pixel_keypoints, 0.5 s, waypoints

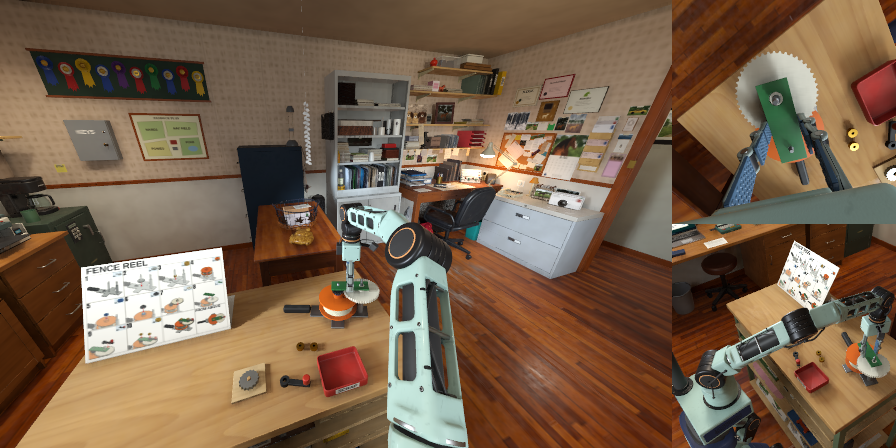R 53 222 853, 0 92 39, -2 39 -92, 47. Camera 683, 0 -92 -39

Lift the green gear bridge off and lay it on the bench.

R514528477512564473513578484
